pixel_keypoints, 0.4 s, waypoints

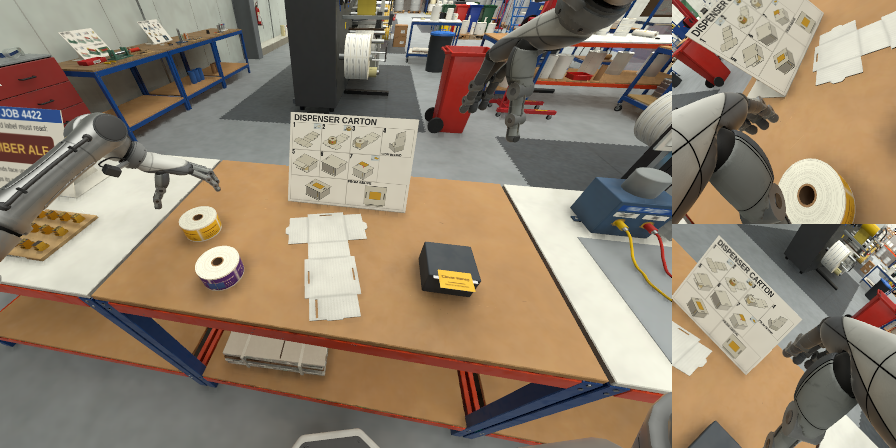R 251 -176 409, 0 72 69, -9 -69 72, 104, tips 9 -10 133, 25 112 135, 7 113 135, -11 113 131. L -413 -72 697, 1 72 69, -81 41 -43, 104, tips 7 26 126, 25 -128 125, 7 -128 126, -11 -129 121. Base. Camera 1427, 0 -72 -69

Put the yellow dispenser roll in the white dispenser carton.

R687202499 L336410526331477527376455520t500501500i500501500m500500500 B500499500
